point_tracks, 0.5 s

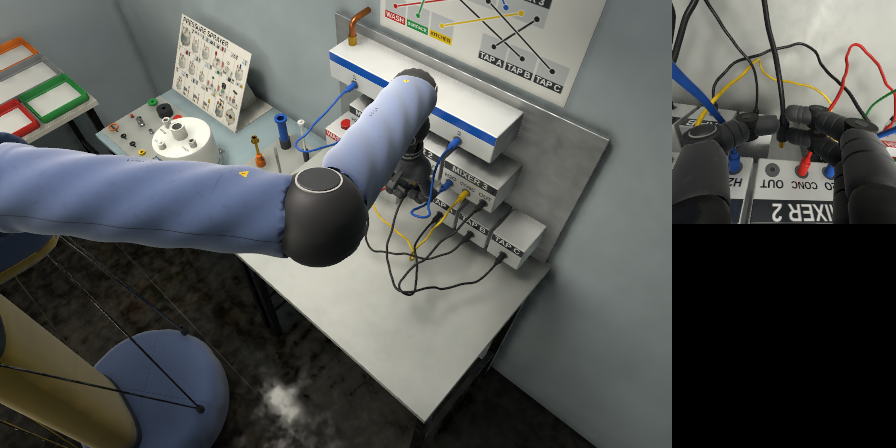R 177 -77 1216, 9 47 88, -80 -49 34, 6, tips 0 -17 159, 15 10 161, -15 14 161. Base. Camera 1961, -6 -60 -80
0: (407.3, 165.1, 1.111)
1: (410.0, 194.8, 1.212)
2: (401.1, 190.0, 1.221)
3: (0.000, -0.017, 0.159)
4: (0.015, 0.010, 0.161)
5: (-0.015, 0.014, 0.161)
base: (0.000, 0.000, 0.000)

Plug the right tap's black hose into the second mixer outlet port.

0: (417.2, 158.5, 1.124)
1: (418.1, 187.5, 1.227)
2: (412.0, 183.1, 1.234)
3: (0.000, -0.009, 0.155)
4: (0.015, 0.003, 0.157)
5: (-0.015, 0.008, 0.158)
